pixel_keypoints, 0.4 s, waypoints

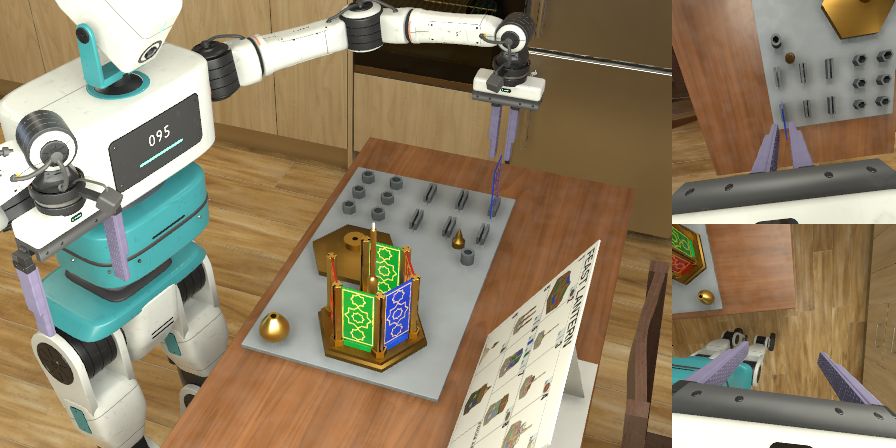R -352 103 1235, 1 79 61, -57 50 -65, 128. L 331 -146 1769, 1 79 61, -93 -22 30, 18. Base. Camera 1997, -1 -79 -61

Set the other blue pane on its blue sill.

R234508500 L667341515651414514670419514 B500500500
